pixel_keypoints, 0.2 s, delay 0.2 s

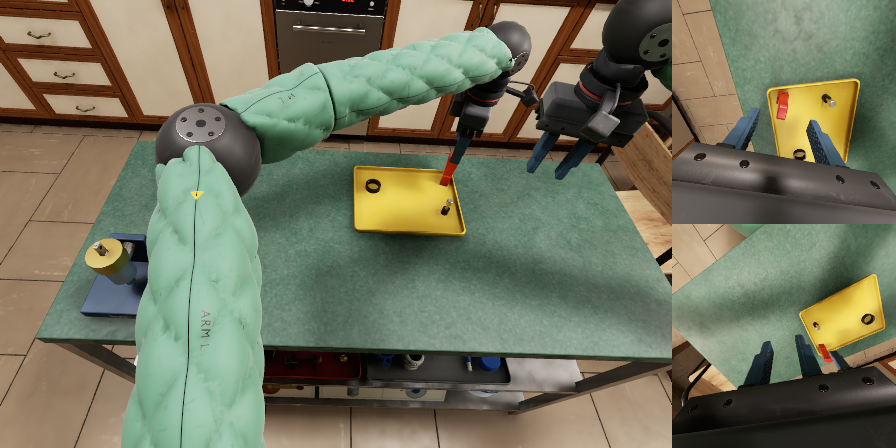R 325 -88 535, -5 58 81, -96 -26 13, 32. L 264 -166 750, -5 58 81, -35 75 -56, 67. Camera 619, 5 -58 -81

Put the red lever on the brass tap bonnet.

R760311499727419499692407500 L644313508619404507625366507
